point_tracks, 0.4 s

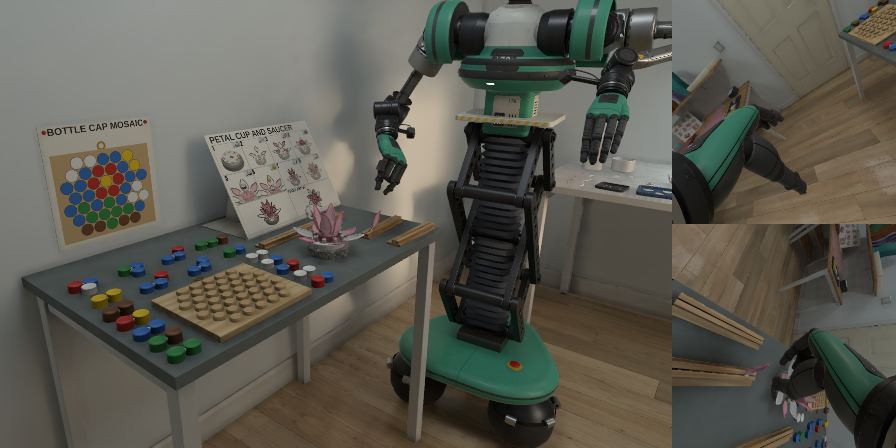R 125 -97 1337, -41 90 16, 51 37 -77, 10, tips 15 29 125, 15 65 126, 7 44 74, -10 40 66, -21 39 59. L 531 -141 1041, -8 98 21, 52 -13 84, 96, tips 15 12 123, 21 -106 124, 4 -106 125, -13 -107 122, -28 -104 102. Base. Camera 476, 1 -95 -32
0: (400.9, 145.3, 1.318)
1: (378.5, 185.0, 1.349)
2: (385.2, 188.5, 1.325)
3: (0.015, 0.029, 0.125)
4: (0.015, 0.065, 0.126)
5: (0.007, 0.044, 0.074)
6: (-0.010, 0.040, 0.066)
7: (-0.021, 0.039, 0.059)
10: (600.2, 96.4, 1.017)
11: (591.6, 154.9, 1.090)
12: (586.5, 156.0, 0.992)
13: (0.015, 0.012, 0.123)
14: (0.021, -0.106, 0.124)
15: (0.004, -0.106, 0.125)
16: (-0.013, -0.107, 0.122)
17: (-0.028, -0.104, 0.102)
base: (0.000, 0.000, 0.000)

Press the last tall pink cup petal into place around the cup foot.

0: (400.6, 145.2, 1.319)
1: (378.3, 184.8, 1.350)
2: (385.0, 188.4, 1.326)
3: (0.015, 0.028, 0.125)
10: (599.6, 96.0, 1.018)
11: (591.1, 154.5, 1.091)
12: (586.0, 155.5, 0.993)
base: (-0.014, -0.051, 0.123)
